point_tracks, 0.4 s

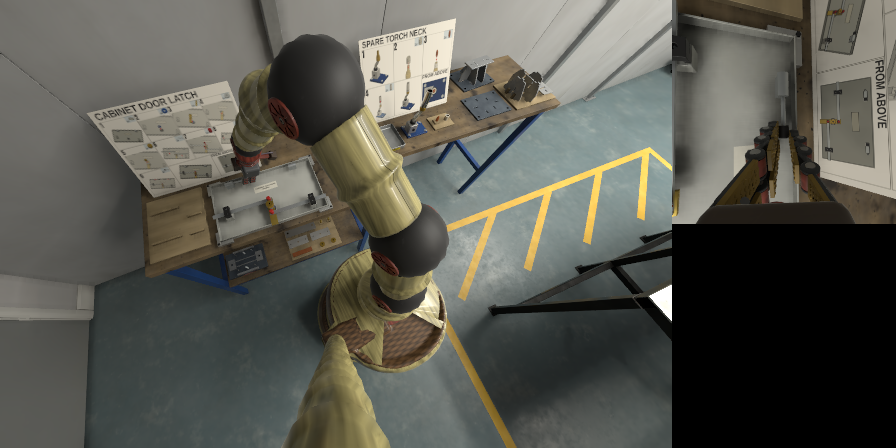R -339 -177 858, -37 16 92, -36 -93 2, 12. Base. Camera 755, 0 -40 -92
0: (246.5, 164.0, 0.748)
1: (247.8, 180.6, 0.857)
2: (244.9, 172.8, 0.858)
base: (0.000, 0.000, 0.000)

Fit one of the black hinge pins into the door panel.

0: (243.4, 164.7, 0.746)
1: (244.9, 180.5, 0.856)
2: (242.5, 174.0, 0.856)
